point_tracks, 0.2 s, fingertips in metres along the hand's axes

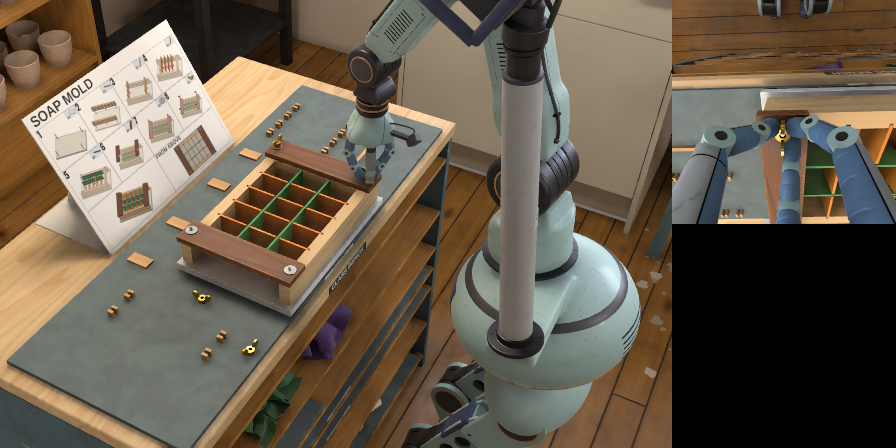R 64 -98 1719, -1 75 66, -87 32 -38, 9, tips 0 -13 146, 10 4 145, -5 12 145. Base. Camera 1168, 1 -75 -66
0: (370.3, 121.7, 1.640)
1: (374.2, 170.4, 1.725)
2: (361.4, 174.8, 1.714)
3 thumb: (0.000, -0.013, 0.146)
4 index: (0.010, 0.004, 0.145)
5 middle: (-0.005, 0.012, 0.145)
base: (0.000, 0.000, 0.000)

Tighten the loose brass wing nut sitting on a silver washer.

0: (370.8, 121.2, 1.639)
1: (375.7, 171.8, 1.720)
2: (361.0, 172.3, 1.718)
3 thumb: (0.000, 0.008, 0.134)
4 index: (-0.014, -0.006, 0.128)
5 middle: (0.010, -0.015, 0.128)
